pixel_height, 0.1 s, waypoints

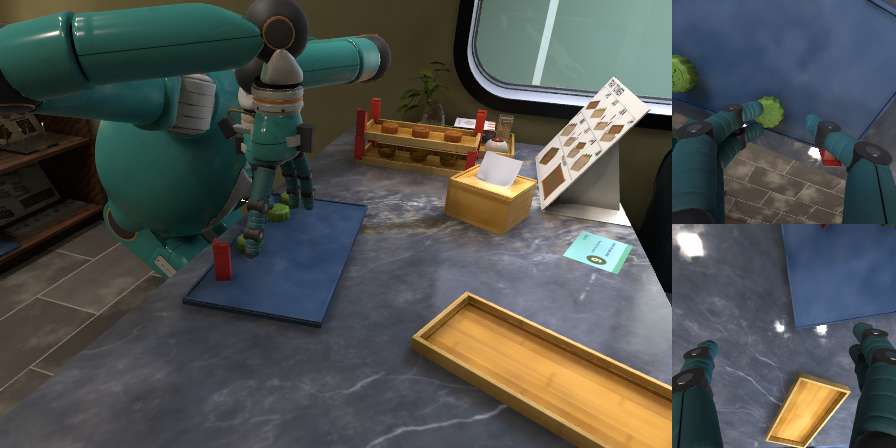R -64 285 560, 0 100 0, 33 0 94, 126, tips 0 -75 146, 12 74 147, -12 74 147. L -117 366 764, 0 100 0, 11 0 -99, 39, tips 0 29 146, 12 -28 147, -12 -28 147. Base. Camera 472, 2 46 89, 100 -4 0

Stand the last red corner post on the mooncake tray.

R279219187 L262207105500500500499t500500500i500500501m500500499 B496487500
